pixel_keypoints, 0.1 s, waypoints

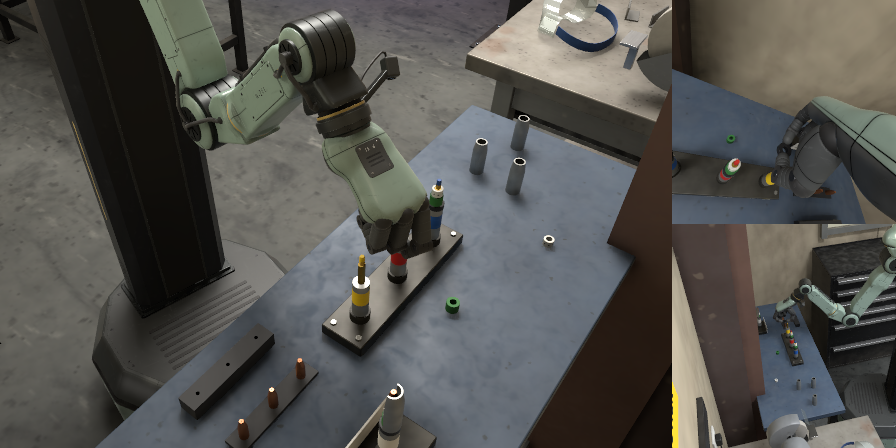R 70 24 835, 3 69 72, 55 59 -59, 9, tips 22 36 129, 24 74 131, 8 54 76, -13 52 68. Base. Camera 767, 0 -71 -70

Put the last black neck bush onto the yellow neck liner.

R524441495519535493529550500t501506497i501495498m500499500r500500500 B500500500
